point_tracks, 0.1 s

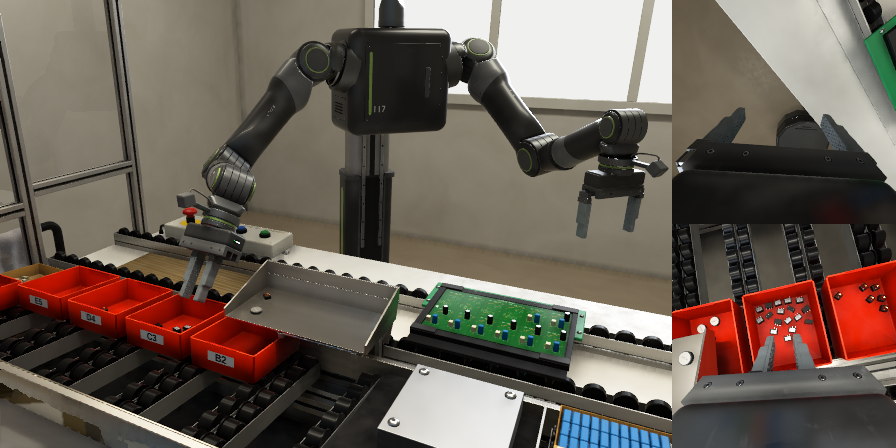R -252 123 954, -30 93 -21, -83 -14 53, 26. L 555 9 1106, 0 95 32, -95 10 -29, 110. Camera 526, 0 -95 -32
0: (216.0, 229.1, 0.979)
1: (201.7, 295.0, 0.941)
2: (183.8, 289.5, 0.966)
10: (614.5, 170.4, 1.067)
11: (578.9, 230.8, 1.087)
12: (629.7, 224.2, 1.125)

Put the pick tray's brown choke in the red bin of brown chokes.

0: (222.9, 211.2, 0.958)
1: (210.6, 279.0, 0.934)
2: (196.7, 274.2, 0.959)
10: (614.6, 170.5, 1.067)
11: (579.0, 230.9, 1.087)
12: (629.8, 224.3, 1.125)
